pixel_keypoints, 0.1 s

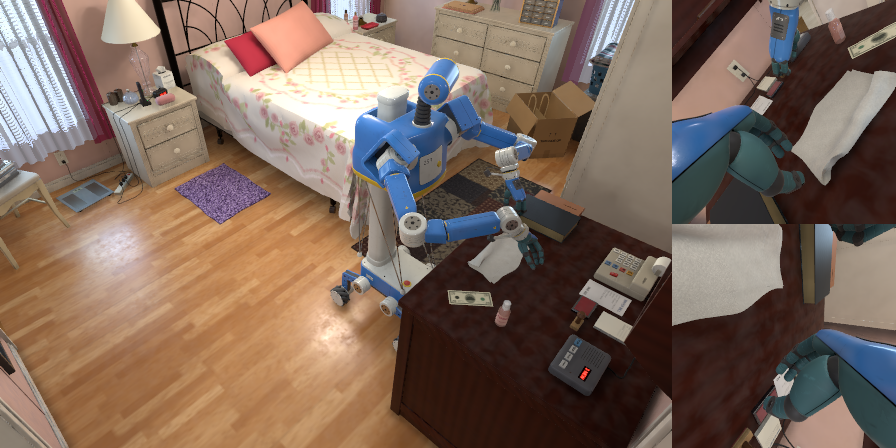R 717 141 1601, 36 93 2, 68 -27 68, 34, tips 15 22 124, 21 72 125, 4 71 125. L 711 -53 1805, 2 76 65, -45 -58 68, 32, tips 15 -23 124, 21 -70 125, 4 -70 125. Base. Camera 2121, -2 -75 -66

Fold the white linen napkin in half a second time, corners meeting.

R687508496687558516693549513t500500500i500500500m500500500 L680443500669475498676483502t500500500i500500500m500501501 B500500500
